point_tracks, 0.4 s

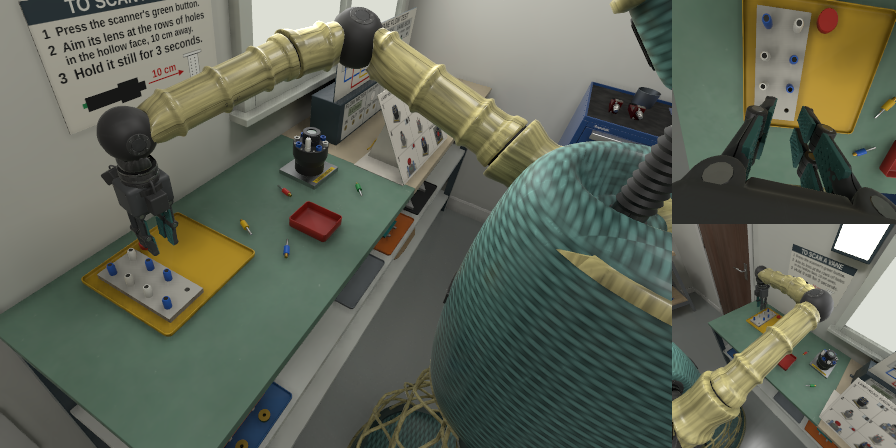R -355 26 781, -10 74 67, 63 -47 62, 30. Camera 743, 10 -74 -66
0: (143.0, 188.2, 0.701)
1: (145.3, 242.5, 0.766)
2: (167.9, 230.2, 0.797)

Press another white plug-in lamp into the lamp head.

0: (131.1, 225.7, 0.714)
1: (135.2, 277.0, 0.777)
2: (155.2, 261.7, 0.810)
